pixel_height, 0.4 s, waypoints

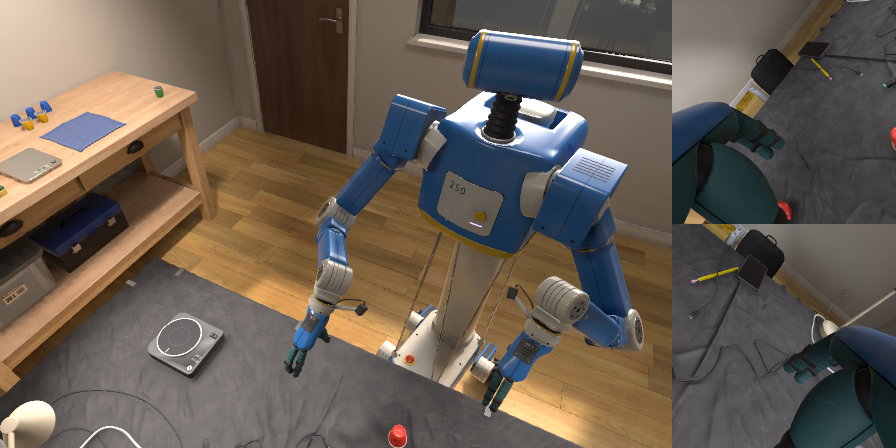R -64 957 543, 0 100 0, -66 0 -75, 96, tips 15 -12 123, 21 106 124, 4 106 125. L 348 853 420, 0 100 0, 66 0 75, 96, tips 15 12 123, 21 -105 124, 4 -106 125. Base. Camera 1169, 0 68 73, 100 0 0

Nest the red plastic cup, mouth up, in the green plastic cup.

R310354211 L467394269499502500477t500484501i500516501m500517500
